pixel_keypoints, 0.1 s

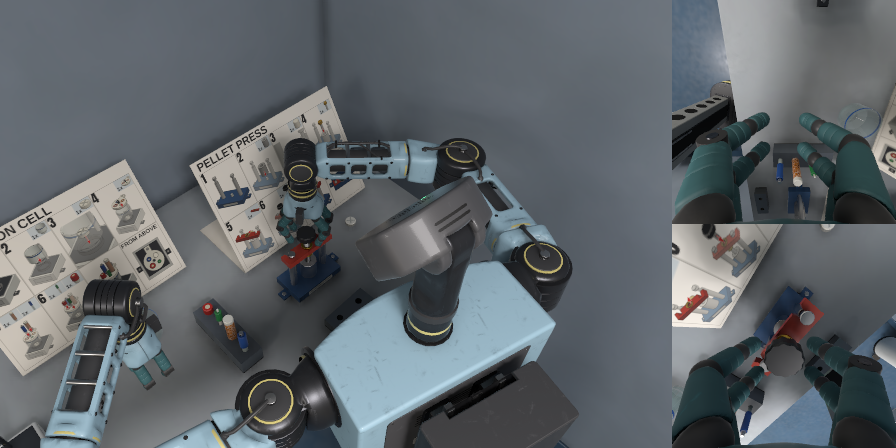R -67 21 1292, 0 65 76, 99 10 -9, 47, tips 19 -31 131, 19 31 131, -19 31 131, -19 -31 131. L -337 260 1045, 0 65 76, -69 -55 47, 30, tips 19 23 131, 19 -23 131, -19 -23 131, -19 23 131. Base. Camera 1165, 0 -65 -76

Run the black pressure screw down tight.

R466458500458511499479514501t500512500i500488501m500489501r500512500 L296663500305697501322728499t500501500i500500500r500500500 B500500500
